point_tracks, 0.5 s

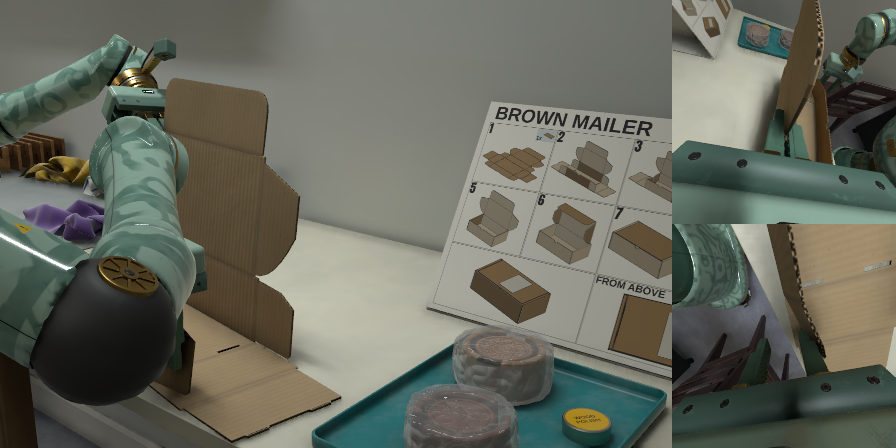R -190 142 823, -1 96 28, 78 -17 60, 37. L -225 -99 1098, 50 67 -54, -76 5 -65, 3. Base. Camera 1196, 0 -96 -28
0: (143.9, 250.5, 0.790)
1: (124.8, 369.2, 0.806)
2: (175.6, 354.1, 0.840)
10: (139.1, 99.1, 1.163)
11: (163.8, 150.6, 1.091)
12: (178.6, 150.8, 1.105)
base: (0.000, 0.000, 0.000)

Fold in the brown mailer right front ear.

0: (150.9, 242.4, 0.817)
1: (121.6, 360.7, 0.826)
2: (192.2, 339.9, 0.875)
10: (140.5, 102.7, 1.164)
11: (164.8, 154.7, 1.092)
12: (177.9, 155.0, 1.105)
